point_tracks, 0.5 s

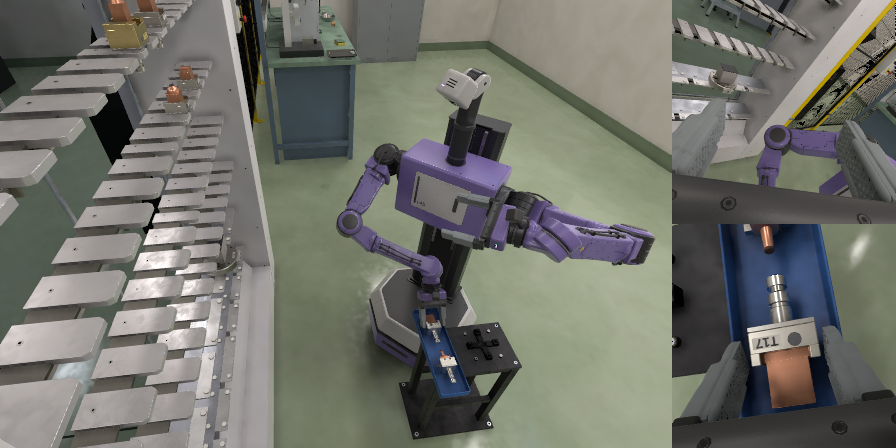R 358 365 1333, 7 99 13, -99 8 -9, 64. L 281 -19 851, -82 -25 50, 46 -82 34, 94. Camera 1706, 0 -75 -66
0: (430.5, 290.3, 1.317)
1: (442.6, 320.3, 1.337)
2: (420.7, 322.8, 1.329)
10: (508.0, 228.2, 0.791)
11: (462.1, 195.8, 0.871)
12: (445.3, 234.9, 0.832)

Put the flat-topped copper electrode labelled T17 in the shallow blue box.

0: (433.0, 270.5, 1.275)
1: (447.6, 301.5, 1.296)
2: (420.7, 304.5, 1.286)
10: (507.9, 228.0, 0.791)
11: (462.0, 195.6, 0.871)
12: (445.2, 234.8, 0.832)
